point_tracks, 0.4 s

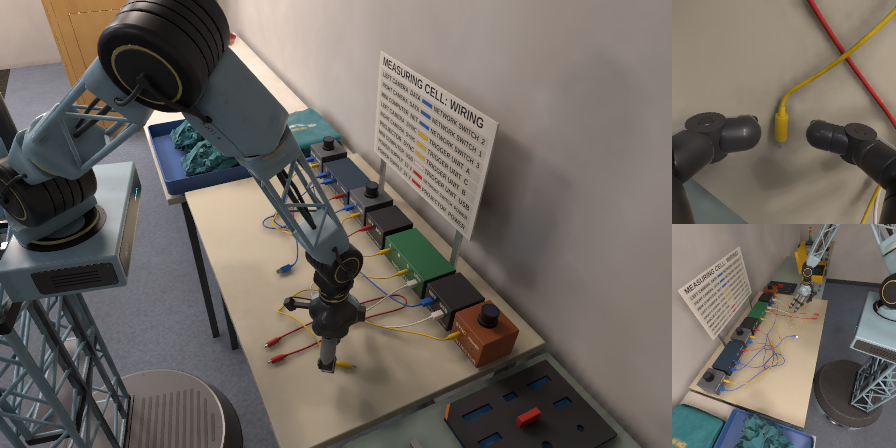R -5 280 1039, -1 79 62, 20 -60 77, 32, tips 0 -29 158, 30 125 157, 0 26 160, -30 125 157. Base. Camera 909, 1 -79 -62
0: (332.8, 313.6, 0.965)
1: (330.2, 359.8, 1.019)
2: (335.0, 340.6, 1.059)
3: (0.000, -0.029, 0.158)
4: (0.030, 0.125, 0.157)
5: (0.000, 0.026, 0.160)
6: (-0.030, 0.125, 0.157)
base: (0.000, 0.000, 0.000)

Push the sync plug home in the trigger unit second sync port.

0: (333.8, 321.8, 0.980)
1: (331.8, 364.4, 1.039)
2: (335.2, 350.2, 1.069)
3: (0.000, -0.023, 0.158)
5: (0.000, 0.018, 0.160)
